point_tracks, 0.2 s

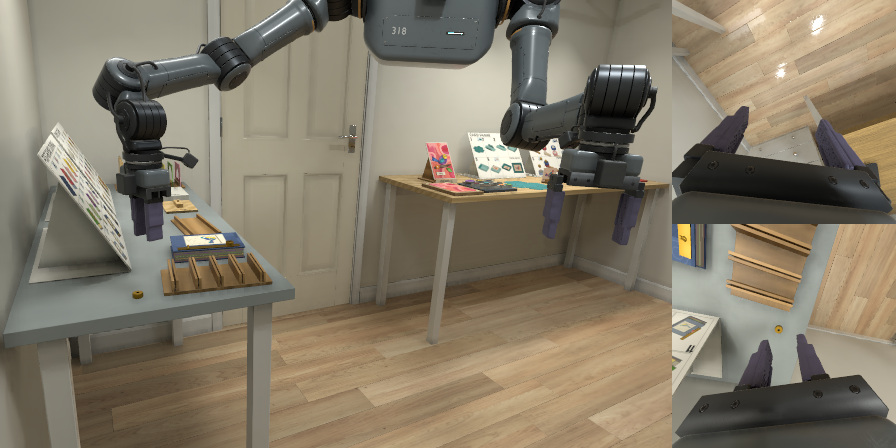R -360 14 845, -5 96 27, 78 21 -59, 36. L 382 13 678, -6 96 27, 99 9 -9, 94. Base. Camera 397, 6 -96 -27
0: (143.2, 167.9, 0.812)
1: (139.6, 227.1, 0.861)
2: (154.9, 233.5, 0.828)
10: (601.1, 152.9, 0.646)
11: (622.9, 234.7, 0.672)
12: (545.4, 228.0, 0.683)
base: (0.000, 0.000, 0.000)

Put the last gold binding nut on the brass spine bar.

0: (131.0, 163.1, 0.805)
1: (126.5, 223.2, 0.852)
2: (143.4, 229.4, 0.822)
10: (601.1, 153.0, 0.646)
11: (622.9, 234.7, 0.672)
12: (545.4, 228.1, 0.683)
